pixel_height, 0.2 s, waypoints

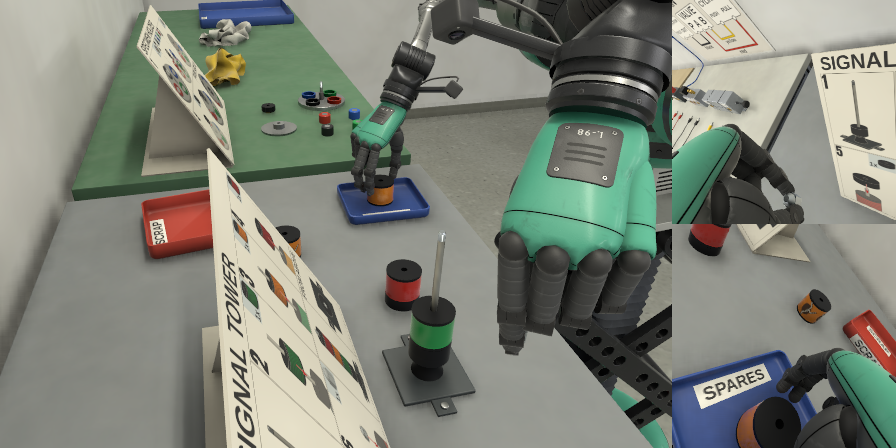R 79 470 916, 1 100 0, -68 1 -73, 61, tips 15 9 124, 24 87 126, 7 85 125, -10 40 66, -22 39 59. L 117 246 270, -1 100 0, 43 1 90, 1, tips 16 -36 124, 16 -59 125, 6 -45 63, -10 -43 56, -22 -42 51. Base. Camera 518, 0 53 85, 100 1 0

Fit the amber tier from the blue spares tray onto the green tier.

R379182040500500500495t500504500i500497500m499498500r500500499l500500500 L518324272500500500499t501490497i502511496m500500500r500500499l501501500 B500500500
